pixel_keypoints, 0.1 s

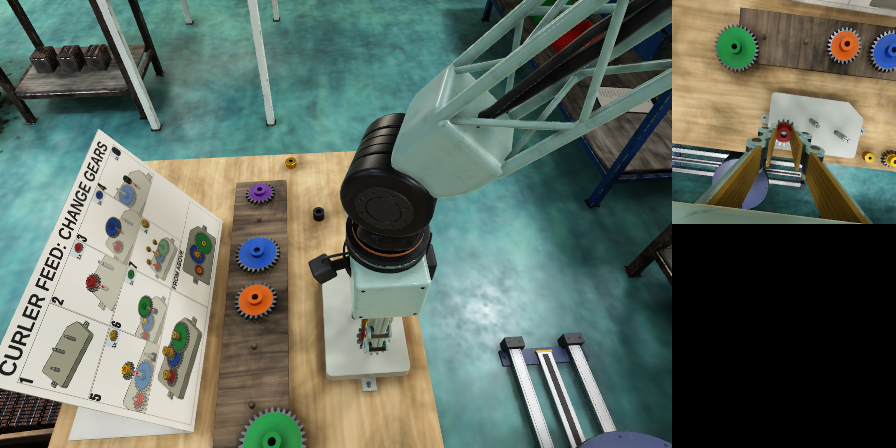R 57 165 654, 1 62 78, -6 -78 62, 26. Base. Camera 719, -1 -62 -78

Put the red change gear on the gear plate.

R541601503537675506534641499 B500500500
